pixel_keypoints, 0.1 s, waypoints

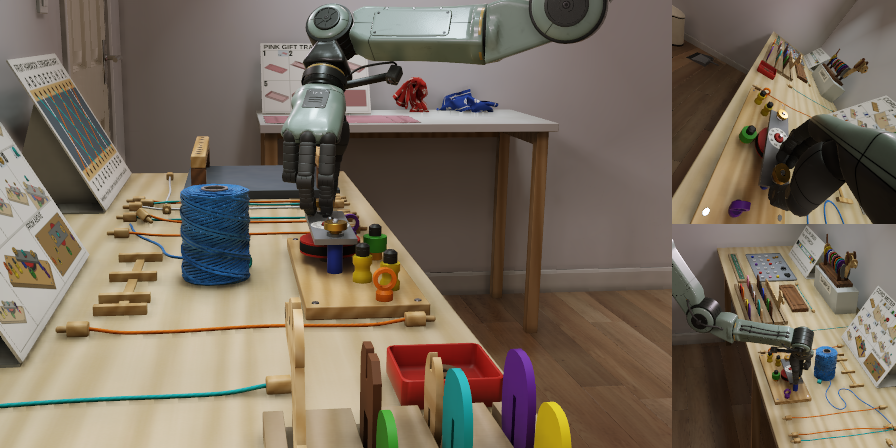R -18 -33 1264, -2 98 22, -23 21 -95, 36, tips 19 29 148, 31 84 150, 8 84 149, -13 49 80. Camera 318, 1 -98 -21

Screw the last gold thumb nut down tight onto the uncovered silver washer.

R487336500478457500496469500t500500500i500500500m500500500r500500500
